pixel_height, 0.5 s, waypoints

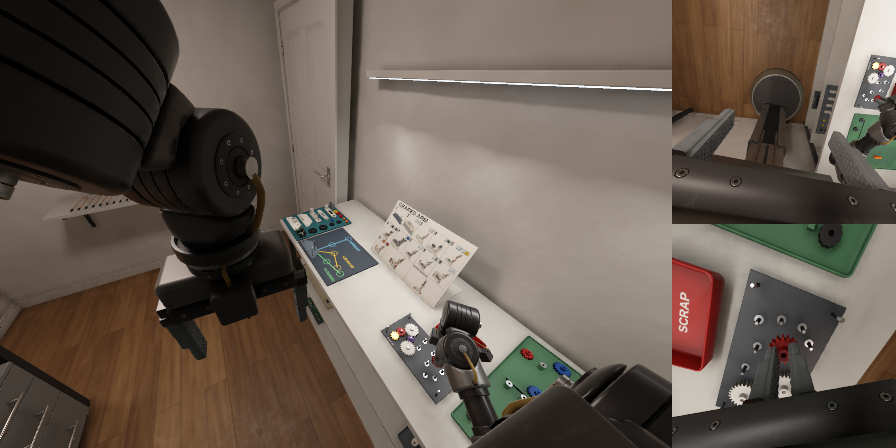R 314 724 332, 1 100 0, -45 0 -89, 13. L -102 262 157, 0 100 0, 92 0 39, 110. Base. Head -23 34. Camera 799, 0 57 82, 100 0 0

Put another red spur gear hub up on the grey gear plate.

R421340058501484501487 L253326537 B500500500
